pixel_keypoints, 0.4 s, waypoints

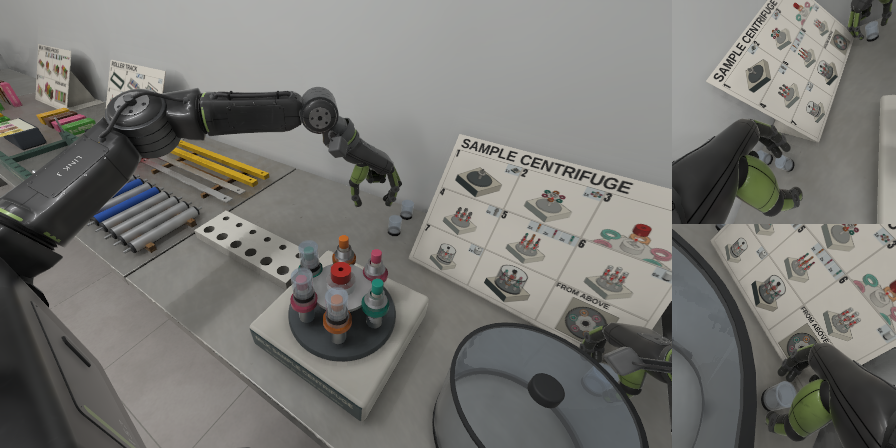R 420 238 507, 2 78 62, 20 -62 76, 48, tips 15 15 124, 23 78 125, 6 78 125, -10 40 66, -21 39 60. L 80 -52 689, 2 78 62, -99 11 -10, 48, tips 15 -15 124, 24 -79 125, 6 -79 125, -10 -40 66, -22 -40 59. Base. Camera 550, -3 -78 -62

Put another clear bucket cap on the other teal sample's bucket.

R805657500769749509754697492t500506500i500493500m500493500l500501499 L539385500521465501550460500t500500500m500499500r500500499l500500500 B500500500
